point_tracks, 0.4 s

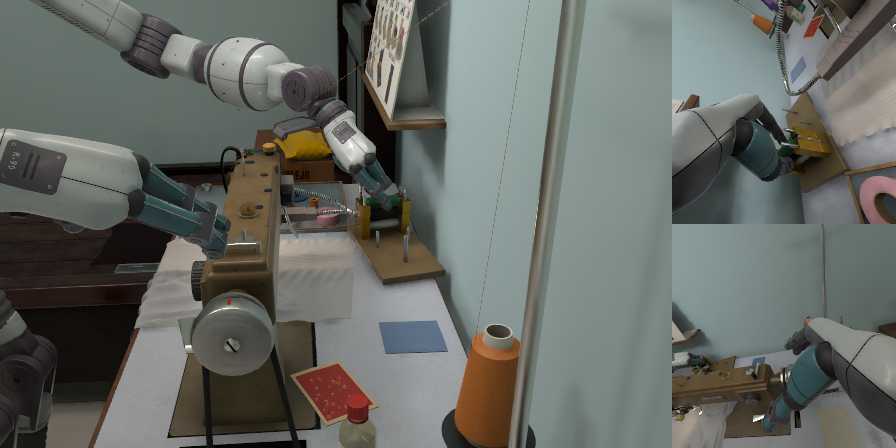R -181 1 589, 15 36 92, 98 7 -19, 119, tips 21 -14 152, 30 130 154, 6 130 155. L 84 -51 1216, 52 74 43, -32 -30 90, 12, tips 19 -35 153, 23 -81 155, 9 -54 82. Base. Camera 547, -2 -91 -41
0: (70.5, 167.2, 0.479)
1: (72.6, 218.5, 0.603)
2: (210.7, 229.0, 0.576)
3: (0.021, -0.014, 0.152)
4: (0.030, 0.130, 0.154)
5: (0.006, 0.130, 0.155)
10: (347.0, 146.9, 1.164)
11: (375.7, 194.4, 1.230)
12: (382.2, 198.7, 1.201)
13: (0.019, -0.035, 0.153)
14: (0.023, -0.081, 0.155)
15: (0.009, -0.054, 0.082)
base: (0.000, 0.000, 0.000)

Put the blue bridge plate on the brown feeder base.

0: (70.6, 167.4, 0.479)
1: (72.7, 218.7, 0.603)
2: (210.8, 229.2, 0.576)
3: (0.021, -0.013, 0.152)
10: (338.1, 127.2, 1.154)
11: (367.5, 176.0, 1.221)
12: (374.0, 180.1, 1.191)
13: (0.020, -0.035, 0.153)
15: (0.009, -0.053, 0.090)
